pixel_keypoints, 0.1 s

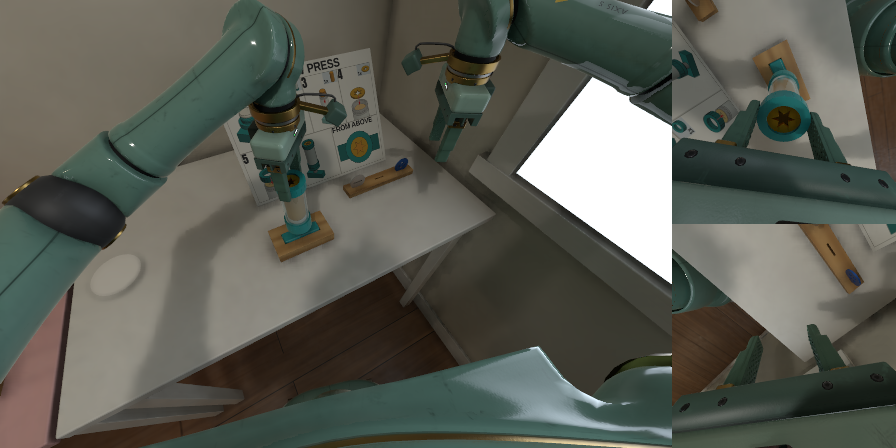R 198 -153 466, 0 59 81, 7 -81 58, 56. L -84 -78 449, 0 59 81, -19 79 -58, 58. Base. Camera 510, 0 -59 -81

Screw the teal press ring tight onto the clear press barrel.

R628280500 L442347500446463494461413507 B500500500
